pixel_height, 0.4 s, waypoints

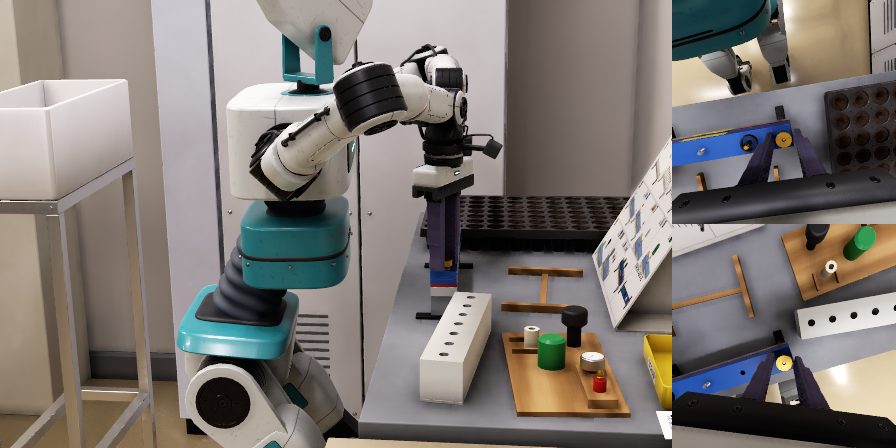R 168 510 1690, 0 100 0, -56 0 -83, 36. L 208 511 1991, 0 100 0, 16 0 99, 37. Base. Camera 615, -1 25 97, 100 3 0

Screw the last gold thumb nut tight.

R443259105500395500500 L448215104500395500500 B500500500
